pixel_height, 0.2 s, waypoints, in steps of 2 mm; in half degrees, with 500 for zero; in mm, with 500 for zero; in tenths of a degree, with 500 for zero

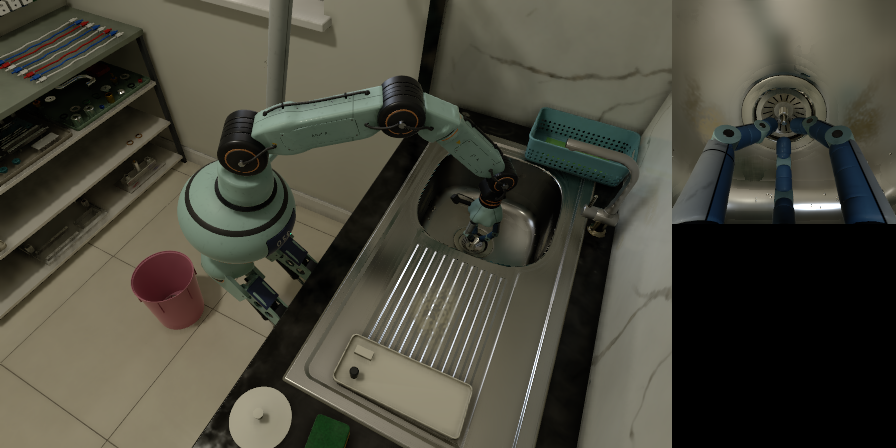R 412 1035 817, 0 100 0, 85 0 53, 17, tips 0 -17 147, 14 8 147, -14 8 147. Base. Camera 1714, -1 77 64, 100 1 0

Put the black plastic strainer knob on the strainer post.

R477229352500501500514t500493500i506504500m494504500 B500500500
